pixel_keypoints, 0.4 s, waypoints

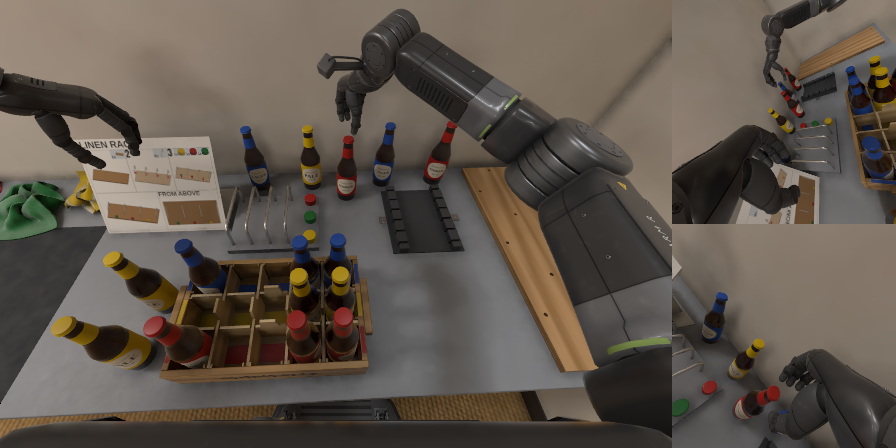R 30 -242 623, -2 59 80, -37 -75 55, 44, tips 15 17 124, 21 76 126, 4 76 126, -13 76 121, -28 79 110. L -379 -120 449, 7 57 82, -82 50 -28, 40, tips 15 -19 125, 21 -74 125, 4 -74 126, -13 -75 122, -28 -76 110. Base. Head 0 52. Camera 1427, 0 -61 -79

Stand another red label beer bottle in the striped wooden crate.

R515283580515364574508346565t500501500i501499500m500499500r500500500l500498500 L213288502260406499300383503t499499500m500500500r500500500l500501500 B499500500 E499500
